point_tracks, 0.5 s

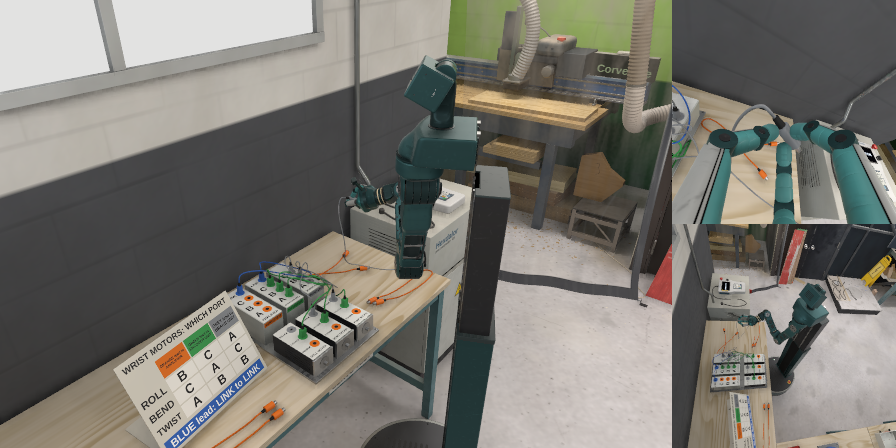R 63 -90 1939, -49 1 87, 83 -32 47, 15, tips 0 -16 151, 14 8 151, -13 8 151. Base. Camera 1252, -2 -88 -48
0: (369.2, 197.5, 1.835)
1: (348.0, 200.4, 1.931)
2: (355.5, 197.7, 1.947)
3: (0.000, -0.016, 0.151)
4: (0.014, 0.008, 0.151)
5: (-0.013, 0.008, 0.151)
base: (0.000, 0.000, 0.000)

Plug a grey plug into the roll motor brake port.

0: (368.9, 198.8, 1.835)
1: (349.2, 201.6, 1.935)
2: (353.5, 200.0, 1.944)
3: (0.001, -0.011, 0.149)
4: (0.006, -0.003, 0.146)
5: (-0.008, 0.011, 0.149)
